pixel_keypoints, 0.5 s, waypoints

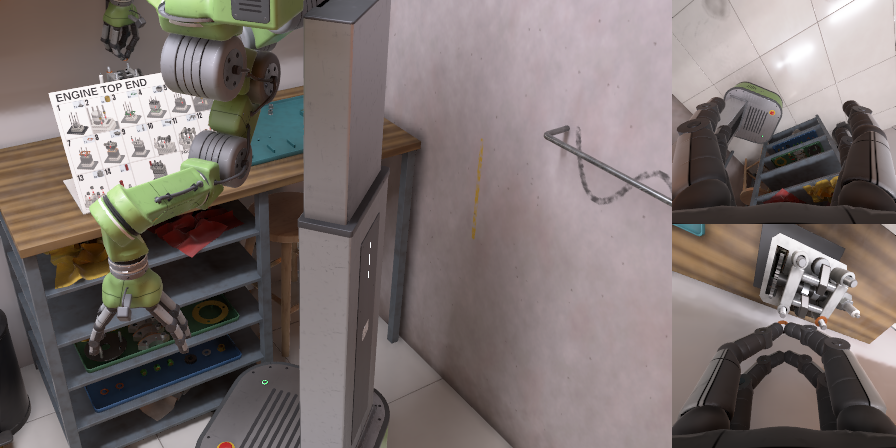R -604 -482 2074, -20 75 63, -57 44 -70, 0, tips 19 -8 147, 18 8 147, -18 6 145, -18 -6 145. L -333 198 1262, -3 84 54, -100 1 -6, 126, tips 18 74 147, 18 -74 147, -18 -74 147, -18 74 147. Base. Camera 1782, 2 -84 -54

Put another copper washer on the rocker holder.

R289185498290244497286246500t500510496i500485493m500489495r500511495 B500500500
